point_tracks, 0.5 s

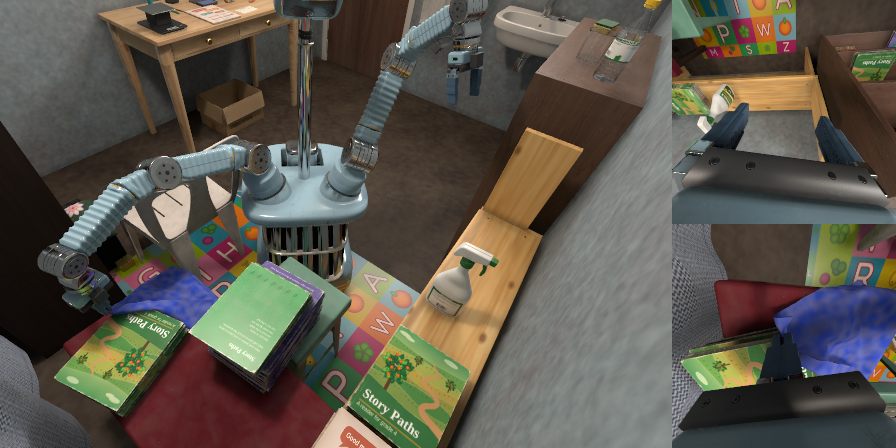R -649 238 969, -7 67 74, 40 -66 64, 3. L 376 -378 1018, 14 84 52, 79 -41 46, 94. Camera 1476, 7 -67 -73
0: (83.5, 284.7, 0.881)
1: (100.0, 311.3, 0.962)
2: (106.8, 304.6, 0.977)
10: (464.9, 49.7, 0.955)
11: (474.5, 90.0, 1.044)
12: (450.4, 99.5, 0.992)

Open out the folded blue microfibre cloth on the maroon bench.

0: (86.2, 290.1, 0.887)
1: (98.1, 320.4, 0.959)
2: (113.3, 305.1, 0.992)
10: (465.0, 49.7, 0.955)
11: (474.5, 90.0, 1.044)
12: (450.4, 99.5, 0.992)
